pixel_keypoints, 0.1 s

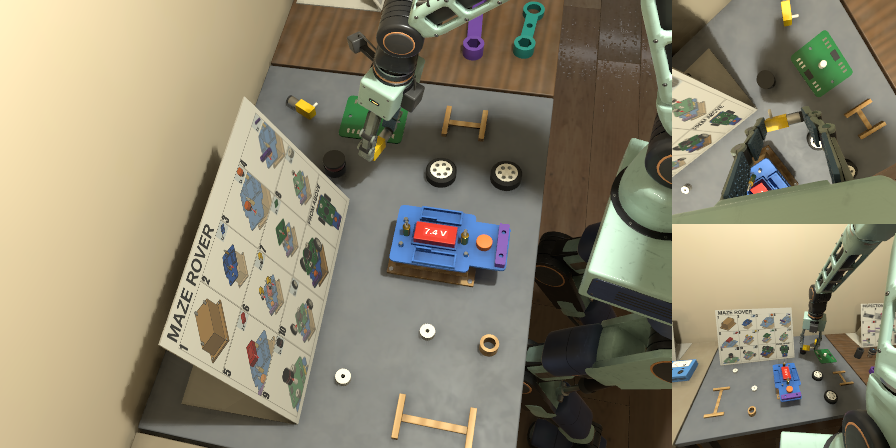R 74 -152 1275, -7 43 90, 56 -73 39, 62. Base. Camera 1140, -8 -52 -85

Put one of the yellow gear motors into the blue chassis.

R558317490535396495563357489 B500500500
